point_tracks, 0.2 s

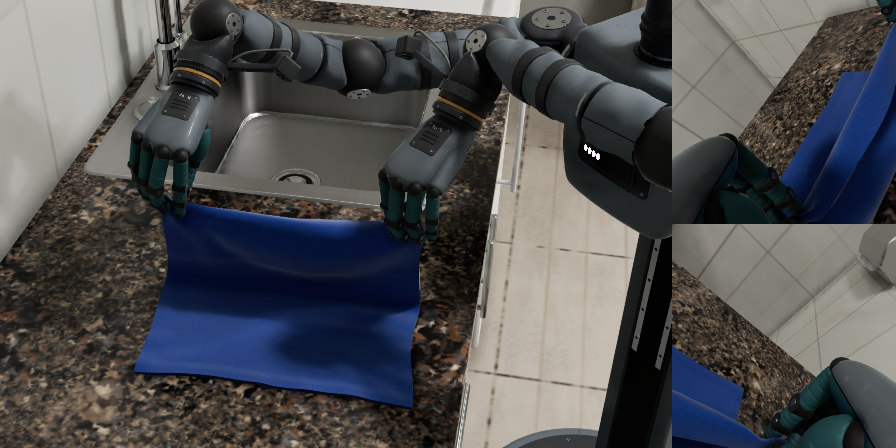R -190 -24 1267, -16 88 44, -28 39 -88, 0, tips 15 38 125, 22 51 126, 2 50 125, -12 47 122, -28 49 109. L 77 2 1232, -7 82 57, 68 -38 63, 1, tips 16 -36 125, 21 -53 126, 4 -51 125, -12 -47 122, -28 -49 110. Camera 1794, -1 -80 -61
0: (185.4, 109.6, 1.213)
1: (178.9, 200.1, 1.275)
2: (171.9, 206.4, 1.258)
3: (0.015, 0.038, 0.125)
4: (0.022, 0.051, 0.126)
5: (0.002, 0.050, 0.125)
6: (-0.012, 0.047, 0.122)
7: (-0.028, 0.049, 0.109)
10: (412.7, 135.3, 1.164)
11: (407.2, 221.6, 1.239)
12: (395.9, 228.4, 1.226)
13: (0.016, -0.036, 0.125)
14: (0.021, -0.053, 0.126)
15: (0.004, -0.051, 0.125)
16: (-0.012, -0.047, 0.122)
17: (-0.028, -0.049, 0.110)

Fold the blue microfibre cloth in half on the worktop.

0: (182.8, 137.6, 1.204)
1: (173.5, 227.8, 1.265)
2: (166.2, 234.1, 1.247)
3: (0.020, 0.077, 0.104)
4: (0.018, 0.029, 0.115)
5: (0.005, 0.041, 0.120)
6: (-0.012, 0.048, 0.122)
10: (410.8, 167.2, 1.149)
11: (404.4, 252.6, 1.224)
12: (393.0, 259.5, 1.212)
13: (0.020, -0.075, 0.105)
14: (0.019, -0.030, 0.116)
15: (0.005, -0.040, 0.120)
16: (-0.012, -0.048, 0.122)
